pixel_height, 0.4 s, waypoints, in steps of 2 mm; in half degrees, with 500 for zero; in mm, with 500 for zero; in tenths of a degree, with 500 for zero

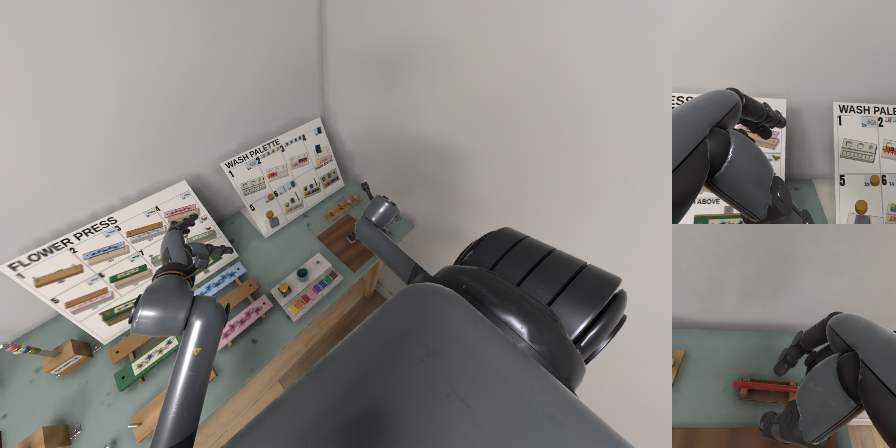R 148 650 530, -32 88 36, 91 17 39, 22, tips 17 20 123, 26 73 125, 6 44 75, -13 40 67. L -306 462 319, 24 65 72, 79 30 -53, 96, tips 17 13 122, 29 -106 123, 6 -107 125, -18 -107 121. Base. Camera 1535, 0 79 61, 100 0 0

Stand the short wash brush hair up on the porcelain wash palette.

R381221419498517508501t500499500i500500500m500499500r500500500 L208234537 B500500500
